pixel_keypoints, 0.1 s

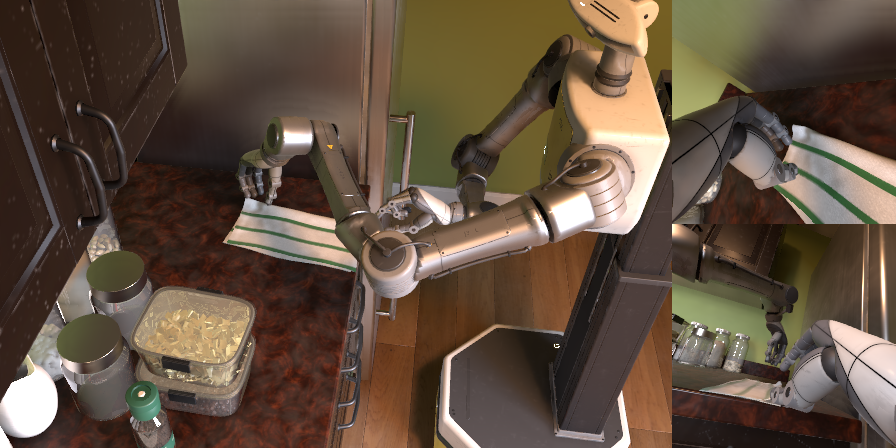R 111 -4 1661, -90 41 17, -45 -81 -38, 15, tips 15 29 134, 16 73 136, 7 47 80, -11 43 71. L -165 -67 1662, -6 82 58, 64 47 -60, 28, tips 15 -29 134, 25 -72 135, 6 -73 135, -11 -73 132. Camera 2099, 1 -73 -69

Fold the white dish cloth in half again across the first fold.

R602467496557511497550488495t500500500i500500500m500500500r500500500 L431390492439463496426452491t500500500i500500500m500500500
